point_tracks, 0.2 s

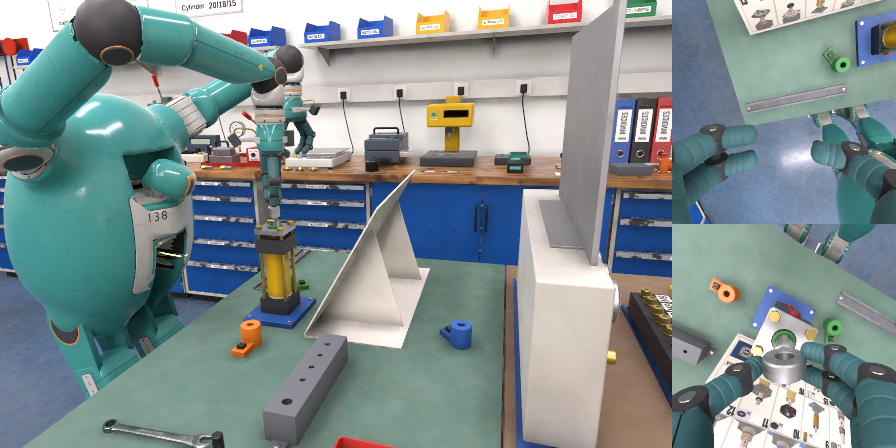R -128 -56 971, 1 96 27, -19 -27 95, 30, tips 0 -25 145, 12 22 146, -12 22 146. L -108 -177 1232, 4 96 27, -56 24 -79, 41, tips 0 30 129, 12 -28 130, -12 -28 130. Base. Camera 457, -4 -96 -26
0: (269.7, 136.1, 0.938)
1: (273.2, 198.3, 0.947)
2: (271.6, 193.1, 0.994)
3: (0.000, -0.025, 0.145)
4: (0.012, 0.022, 0.146)
5: (-0.012, 0.022, 0.146)
10: (290.4, 107.0, 1.200)
11: (285.7, 156.2, 1.208)
12: (300.5, 153.2, 1.256)
13: (0.000, 0.030, 0.129)
14: (0.012, -0.028, 0.130)
15: (-0.012, -0.028, 0.130)
base: (0.000, 0.000, 0.000)

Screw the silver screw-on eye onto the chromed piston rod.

0: (270.1, 135.9, 0.939)
1: (272.1, 197.2, 0.955)
2: (273.7, 193.5, 0.989)
3: (0.000, -0.012, 0.141)
4: (0.012, 0.013, 0.143)
5: (-0.012, 0.012, 0.144)
10: (290.6, 107.0, 1.201)
11: (285.8, 156.1, 1.208)
12: (300.7, 153.1, 1.257)
15: (-0.012, -0.029, 0.130)
